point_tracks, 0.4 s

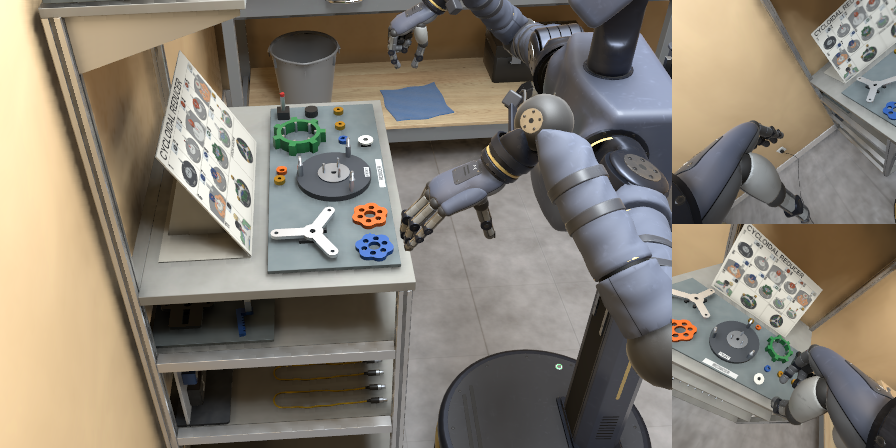R 156 -361 1678, 2 76 65, -100 1 2, 11, tips 15 28 125, 15 65 126, 6 44 75, -10 40 66, -21 39 59. L 165 12 1092, 2 76 65, 100 -1 -2, 96, tips 15 12 123, 21 -106 124, 4 -106 125, -13 -107 122, -28 -104 102. Base. Camera 1053, -2 -76 -65
0: (406.9, 11.0, 1.601)
1: (411.9, 61.5, 1.678)
2: (397.8, 61.8, 1.678)
3: (0.015, 0.028, 0.125)
4: (0.015, 0.065, 0.126)
5: (0.006, 0.044, 0.075)
6: (-0.010, 0.040, 0.066)
7: (-0.021, 0.039, 0.059)
10: (454.6, 164.2, 1.015)
11: (488.1, 230.7, 1.091)
12: (408.3, 231.7, 1.094)
13: (0.015, 0.012, 0.123)
14: (0.021, -0.106, 0.124)
15: (0.004, -0.106, 0.125)
16: (-0.013, -0.107, 0.122)
17: (-0.028, -0.104, 0.102)
base: (0.000, 0.000, 0.000)

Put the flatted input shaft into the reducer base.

0: (408.1, 10.7, 1.600)
1: (412.9, 61.4, 1.677)
2: (398.8, 61.6, 1.677)
10: (456.7, 163.9, 1.014)
11: (489.9, 230.5, 1.090)
12: (410.1, 231.4, 1.093)
base: (0.044, 0.001, 0.036)
